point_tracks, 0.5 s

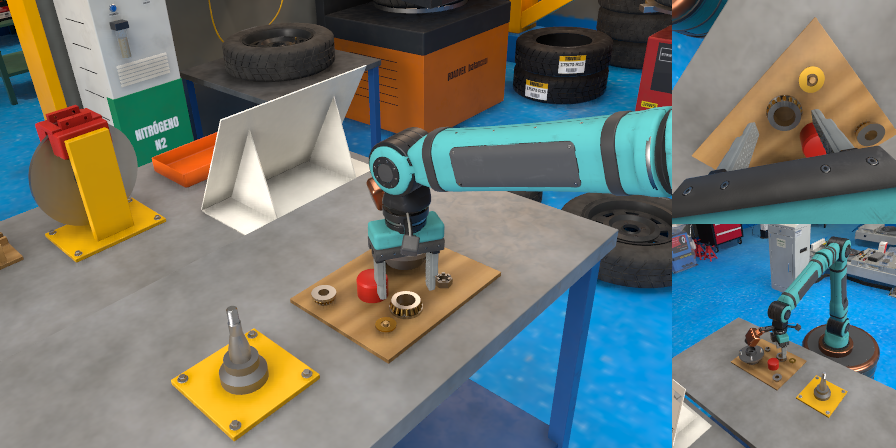R 115 101 1048, 6 85 52, -98 16 -15, 72. Camera 689, -7 -86 -51
0: (404.7, 221.7, 0.986)
1: (432.0, 279.7, 1.055)
2: (378.1, 289.6, 1.041)

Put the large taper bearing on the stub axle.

0: (403.8, 239.9, 1.003)
1: (430.7, 295.9, 1.072)
2: (377.6, 305.9, 1.058)
